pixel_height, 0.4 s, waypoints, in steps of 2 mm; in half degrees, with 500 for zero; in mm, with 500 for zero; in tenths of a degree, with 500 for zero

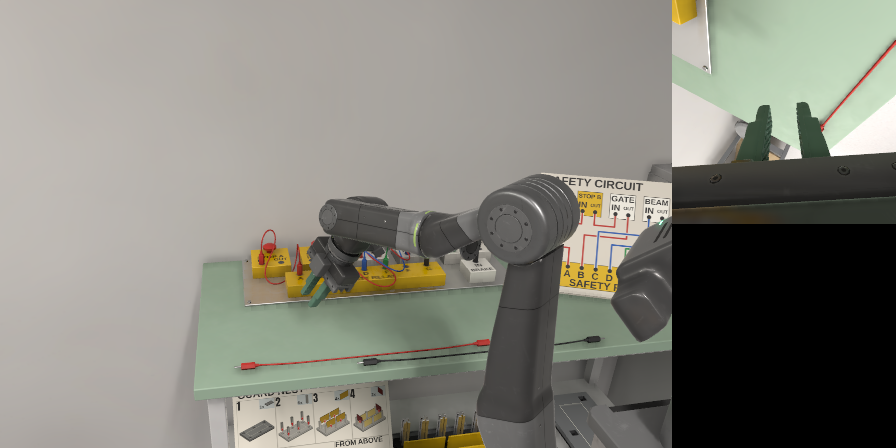R -41 616 997, -47 87 16, 49 41 -77, 23. Base. Camera 1575, 1 41 91, 100 -2 0

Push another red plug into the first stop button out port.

R286326459457521523500 B500500500
